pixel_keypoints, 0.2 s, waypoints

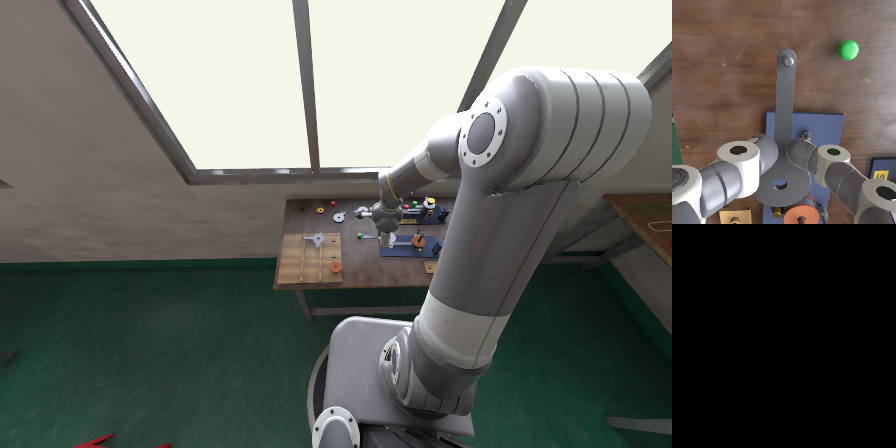R 168 43 833, 3 54 84, 2 -84 54, 5, tips 0 -17 175, 30 96 176, 0 12 177, -30 95 176. Base. Camera 1596, 0 -59 -81

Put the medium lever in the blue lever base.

R562483508554513512553508504t500519491i500500500m500471485r500500500 B501500500
